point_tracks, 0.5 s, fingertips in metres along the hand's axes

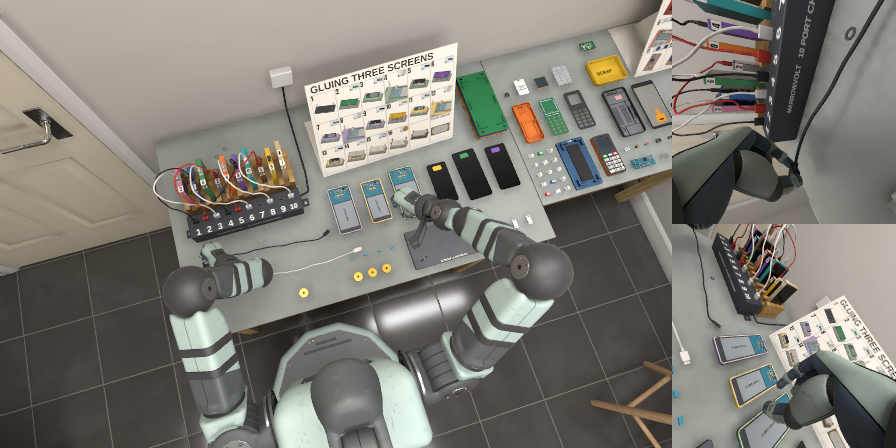R 167 -37 1159, -3 27 96, -65 -74 18, 11, tips 12 23 104, 13 56 105, 5 36 62, -8 34 55. L -345 104 1207, -54 40 74, 38 90 -21, 4, tips 11 -27 104, 13 -51 106, 6 -38 53, -8 -36 47. Base. Camera 1253, 2 -26 -96
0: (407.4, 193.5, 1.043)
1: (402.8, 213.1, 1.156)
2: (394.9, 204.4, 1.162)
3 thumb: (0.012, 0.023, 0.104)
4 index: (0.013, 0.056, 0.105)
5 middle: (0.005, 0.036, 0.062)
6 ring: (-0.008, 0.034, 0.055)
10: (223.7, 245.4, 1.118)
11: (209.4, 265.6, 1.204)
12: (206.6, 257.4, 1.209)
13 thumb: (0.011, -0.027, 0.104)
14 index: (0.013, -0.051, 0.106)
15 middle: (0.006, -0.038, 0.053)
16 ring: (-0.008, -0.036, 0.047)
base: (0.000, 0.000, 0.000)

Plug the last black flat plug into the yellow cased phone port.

0: (388.8, 199.5, 1.049)
1: (386.1, 218.4, 1.162)
2: (378.9, 209.4, 1.168)
5 middle: (0.005, 0.036, 0.063)
10: (217.6, 239.0, 1.046)
11: (207.8, 258.8, 1.141)
12: (205.6, 251.6, 1.145)
13 thumb: (0.013, -0.039, 0.101)
14 index: (0.015, -0.040, 0.103)
15 middle: (0.006, -0.037, 0.053)
